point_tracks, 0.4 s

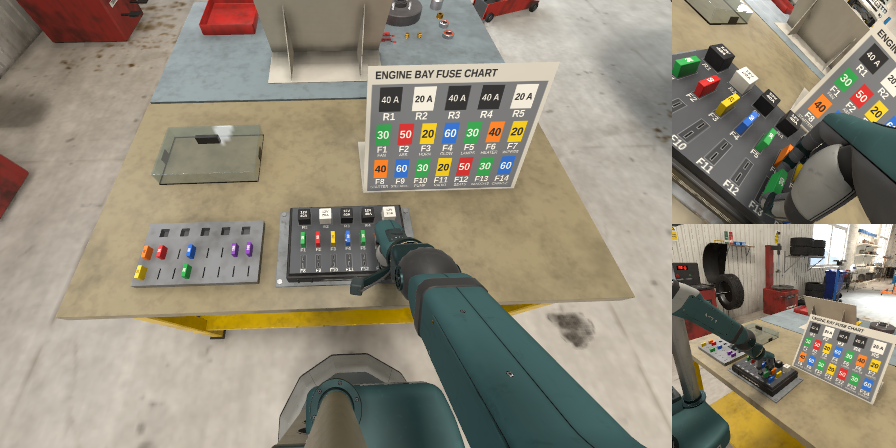R 96 65 571, 0 47 88, -4 -88 47, 13, tips 15 27 124, 15 66 125, 7 45 63. Base. Head 88 62. Camera 613, 0 -47 -88
0: (389.8, 227.8, 0.465)
1: (380.7, 260.6, 0.563)
2: (378.9, 246.2, 0.579)
3: (0.015, 0.027, 0.124)
4: (0.015, 0.066, 0.125)
5: (0.007, 0.045, 0.063)
base: (0.000, 0.000, 0.000)
head: (1.536, 1.082)

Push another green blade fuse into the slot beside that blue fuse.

0: (389.6, 228.5, 0.468)
1: (380.2, 258.1, 0.569)
2: (379.1, 249.4, 0.579)
3: (0.017, 0.045, 0.119)
4: (0.017, 0.049, 0.120)
5: (0.007, 0.044, 0.064)
